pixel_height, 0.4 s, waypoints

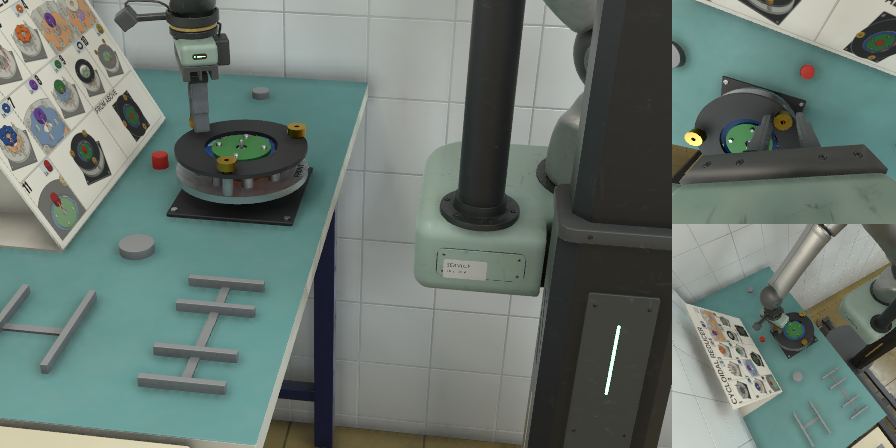R -185 522 1232, 0 100 0, -24 0 97, 34. Camera 614, 0 49 87, 100 -1 0

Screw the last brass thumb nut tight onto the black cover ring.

R199116092500398500500
